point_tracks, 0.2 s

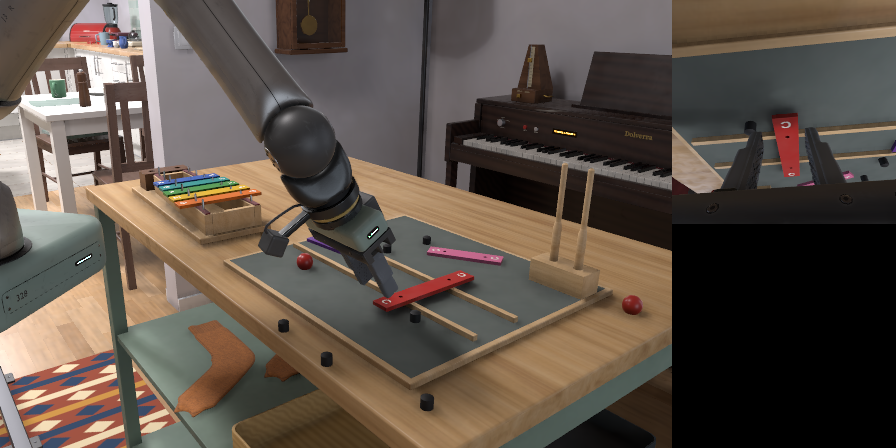R 51 72 790, 40 72 56, -60 -26 76, 38. Base. Camera 1186, 0 -95 -32
0: (337.2, 210.6, 0.722)
1: (389.6, 286.5, 0.767)
2: (360.4, 271.6, 0.812)
base: (0.000, 0.000, 0.000)

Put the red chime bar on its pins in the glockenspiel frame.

0: (340.5, 216.1, 0.728)
1: (392.4, 290.9, 0.774)
2: (363.1, 276.0, 0.818)
